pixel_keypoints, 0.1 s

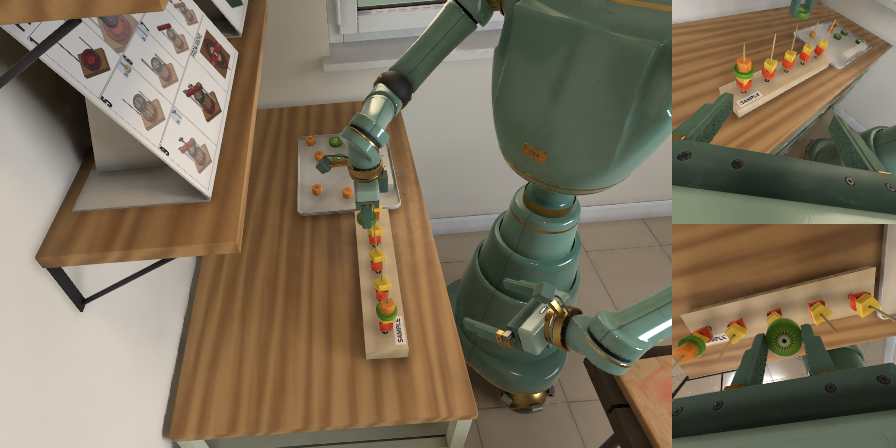R 66 -19 1059, 6 69 73, -3 -73 69, 39. L 279 144 874, -58 -13 81, 73 -52 44, 110. Camera 1719, -6 -69 -72

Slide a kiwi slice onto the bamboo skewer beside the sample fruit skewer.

R530447468532523471530496468 L715647500674587500631651500
